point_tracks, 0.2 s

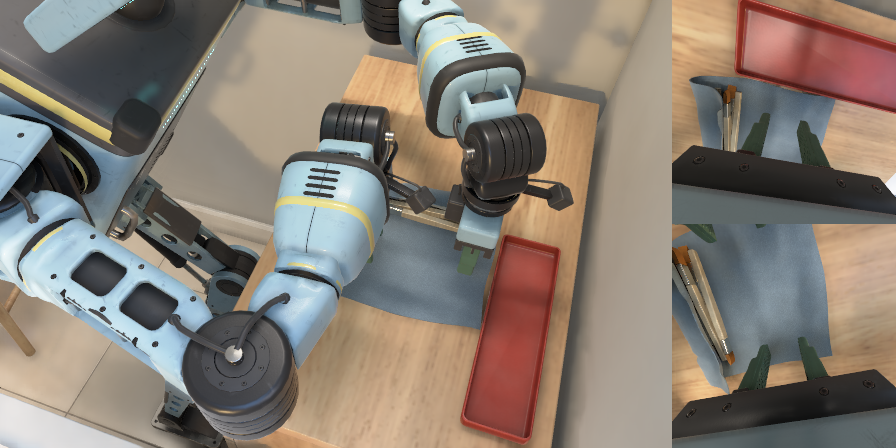R 49 24 889, 12 62 78, -32 76 -56, 39. L 184 39 861, -1 59 81, -32 76 -56, 39. Base. Camera 771, -1 -61 -79
0: (361.6, 183.7, 0.796)
1: (375.1, 224.1, 0.905)
2: (363.1, 256.6, 0.872)
10: (486.6, 196.7, 0.764)
11: (464.4, 268.4, 0.844)
12: (472.9, 234.8, 0.878)
base: (0.000, 0.000, 0.000)

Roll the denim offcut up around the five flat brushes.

0: (353.6, 199.9, 0.782)
1: (370.5, 239.4, 0.890)
2: (359.7, 271.2, 0.859)
10: (471.6, 215.2, 0.755)
11: (454.6, 285.4, 0.835)
12: (461.9, 252.9, 0.866)
